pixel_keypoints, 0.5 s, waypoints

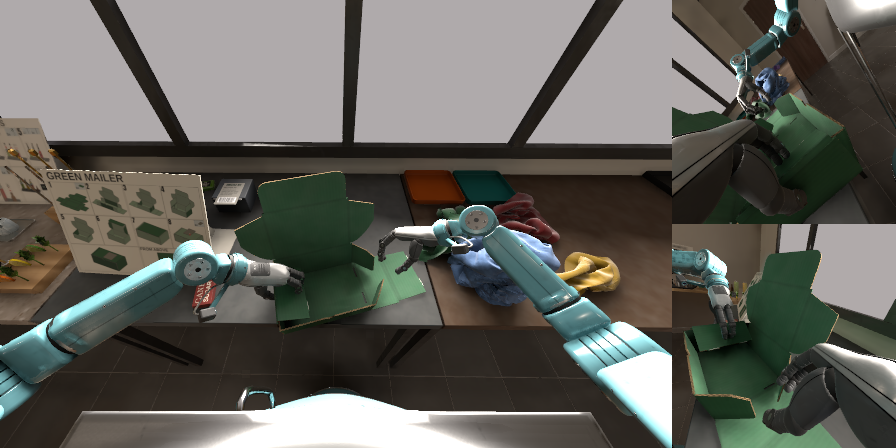R 144 102 589, -41 83 39, -72 -55 42, 37, tips 15 21 125, 21 72 125, 4 72 125. L -129 171 561, 14 62 77, -95 29 -6, 48, tips 15 -15 124, 21 -78 125, 4 -78 125. Base. Head 0 49. Camera 1453, 0 -66 -75

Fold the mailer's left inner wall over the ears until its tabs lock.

R586511543561573510546547530t500500500i500500500m500500500 L430567504436607503459595503t499499500i500501500m501502500 B500500500 E501500
